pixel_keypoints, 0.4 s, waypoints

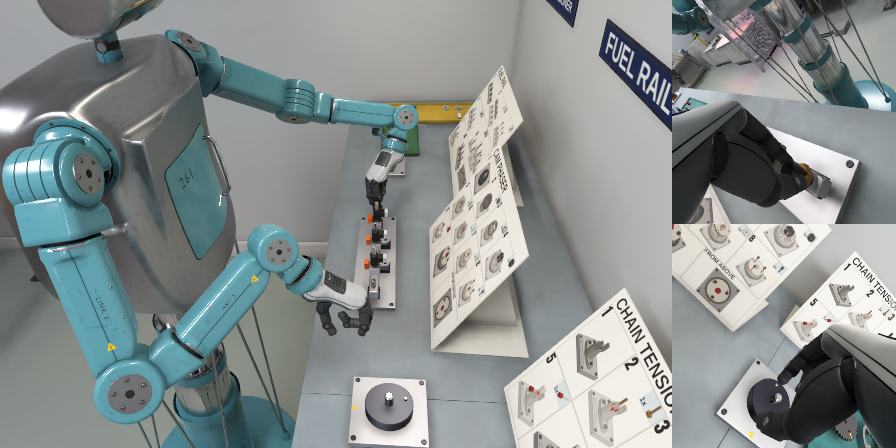R 19 186 907, 6 81 58, 99 0 -11, 22, tips 15 21 124, 15 73 125, 6 43 74. L 112 -63 1372, 6 82 58, 57 -50 65, 4, tips 17 -35 124, 15 -62 125, 7 -45 62. Base. Camera 1704, -6 -81 -58

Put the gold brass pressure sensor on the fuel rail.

R506579500496655500522656499t500500500i500500500m500500500 L540404499543462496537466503t500485495i502514496m500500500 B500500500
